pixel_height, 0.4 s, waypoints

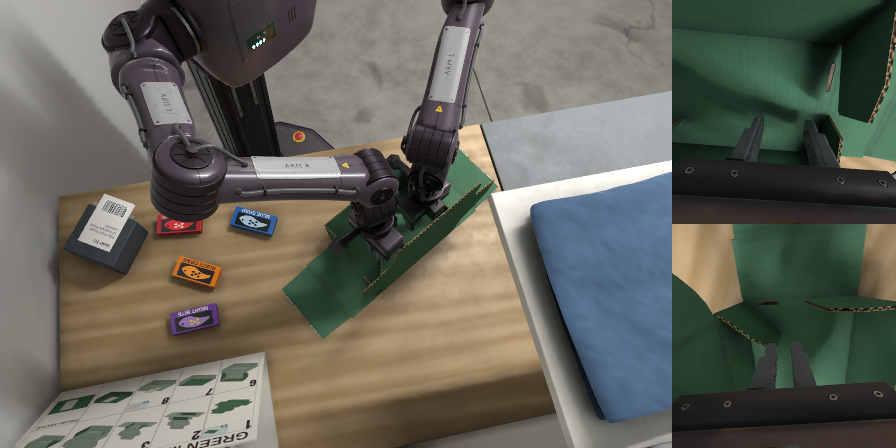R 93 985 286, 10 99 -12, -66 16 74, 15. L 193 1014 370, 7 99 -9, 76 0 65, 45. Base. Camera 1054, 1 94 33, 100 -1 0

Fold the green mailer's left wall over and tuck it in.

R375249069500500500500 L416221015500500500500 B500500500
